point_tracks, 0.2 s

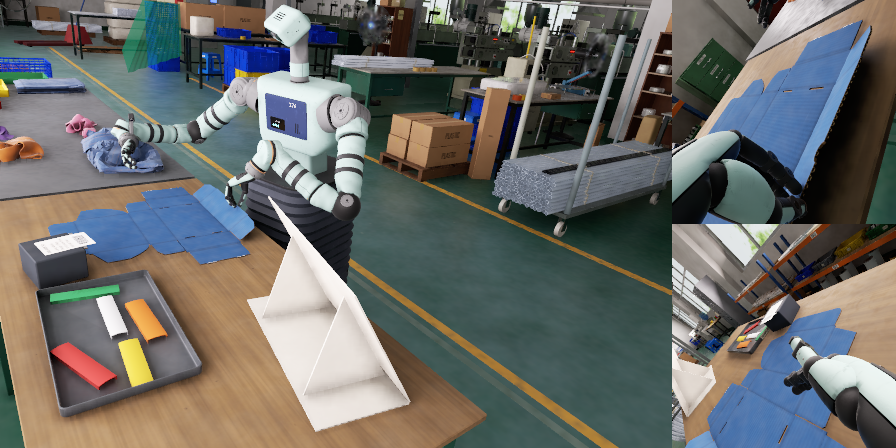R -646 -227 1651, 91 33 -26, -42 60 -68, 0, tips 47 87 63, 18 89 104, 4 92 106. L -317 -67 1572, -10 91 40, 98 2 19, 2, tips 13 -32 104, 18 -47 105, 3 -47 106. Base. Camera 1462, 10 -91 -40
0: (115.5, 145.3, 1.683)
1: (145.5, 154.2, 1.658)
2: (141.5, 157.2, 1.645)
3: (0.047, 0.087, 0.063)
4: (0.018, 0.089, 0.104)
5: (0.004, 0.092, 0.106)
10: (236.7, 166.4, 1.523)
11: (239.7, 202.3, 1.574)
12: (232.6, 202.1, 1.570)
13: (0.013, -0.032, 0.104)
14: (0.018, -0.047, 0.105)
15: (0.003, -0.047, 0.106)
base: (0.000, 0.000, 0.000)

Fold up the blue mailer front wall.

0: (115.5, 145.3, 1.683)
1: (145.5, 154.2, 1.658)
2: (141.4, 157.2, 1.645)
3: (0.047, 0.087, 0.062)
4: (0.018, 0.090, 0.104)
5: (0.004, 0.091, 0.106)
10: (237.9, 168.9, 1.529)
11: (240.9, 204.6, 1.580)
12: (233.8, 204.4, 1.575)
14: (0.017, -0.047, 0.106)
